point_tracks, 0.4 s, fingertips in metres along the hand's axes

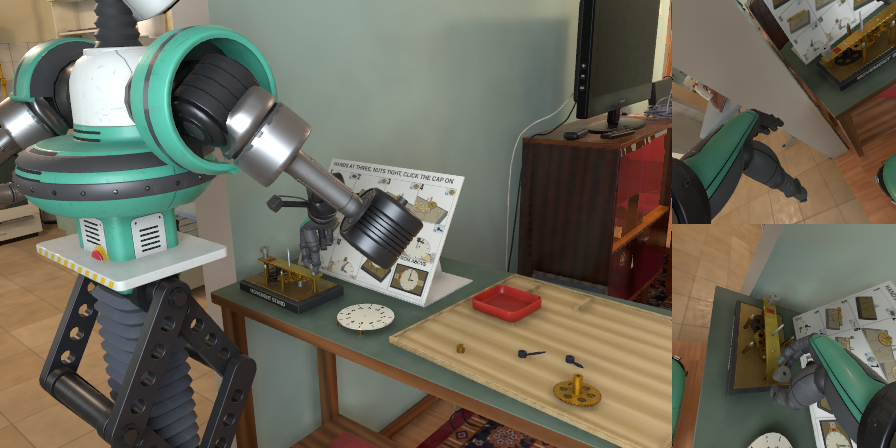R -51 89 1343, 6 96 28, -25 -25 93, 35, tips 15 22 124, 24 72 126, 7 72 125, -10 40 66, -22 39 60. L -432 50 1454, 4 95 29, -68 24 -69, 96, tips 15 12 123, 21 -106 124, 4 -106 125, -13 -107 122, -28 -104 102. Base. Camera 1390, -5 -96 -29
0: (308.5, 211.0, 1.310)
1: (315.0, 267.1, 1.317)
2: (309.6, 259.3, 1.369)
3 thumb: (0.015, 0.022, 0.124)
4 index: (0.024, 0.072, 0.126)
5 middle: (0.007, 0.072, 0.125)
6 ring: (-0.010, 0.040, 0.066)
7 little: (-0.022, 0.039, 0.060)
10: (148.7, 195.3, 1.419)
11: (133.5, 250.2, 1.414)
12: (176.2, 237.3, 1.494)
13 thumb: (0.015, 0.012, 0.123)
14 index: (0.021, -0.106, 0.124)
15 middle: (0.004, -0.106, 0.125)
16 ring: (-0.013, -0.107, 0.122)
17 little: (-0.028, -0.104, 0.102)
base: (0.000, 0.000, 0.000)

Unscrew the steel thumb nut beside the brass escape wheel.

0: (308.0, 210.2, 1.308)
1: (305.9, 265.1, 1.328)
2: (317.5, 259.1, 1.360)
3 thumb: (0.015, 0.028, 0.124)
4 index: (0.024, 0.063, 0.125)
5 middle: (0.006, 0.064, 0.125)
6 ring: (-0.010, 0.040, 0.065)
10: (148.8, 195.2, 1.419)
11: (133.6, 250.1, 1.414)
12: (176.3, 237.2, 1.495)
